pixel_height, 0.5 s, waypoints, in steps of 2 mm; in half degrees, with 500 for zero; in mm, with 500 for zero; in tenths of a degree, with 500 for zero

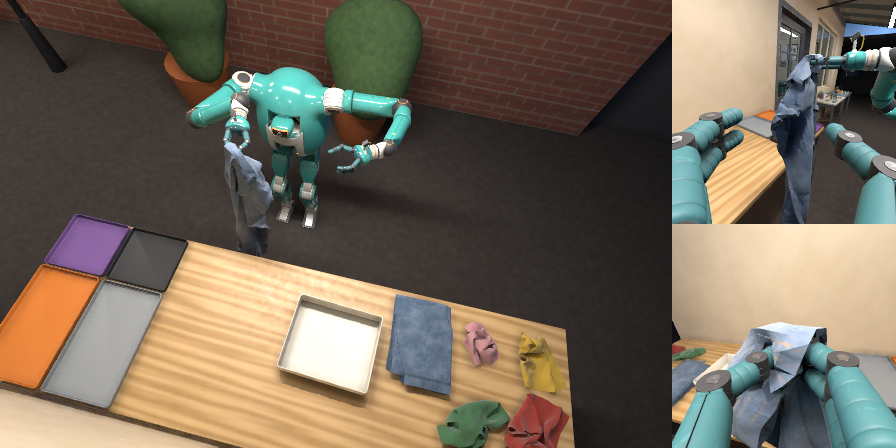R -317 1085 898, 3 9 -100, -100 0 -3, 0, tips 0 -11 145, 12 5 148, -12 6 148. L 63 1168 935, -93 -6 -36, -36 -1 93, 79, tips 0 49 146, 12 -47 147, -12 -48 147. Base. Camera 2483, 5 87 48, 100 -5 0

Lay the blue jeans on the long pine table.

R234150700500500500500t500527485i500478487m500476487 L316169632529490455501t500500500i500499500m500500500
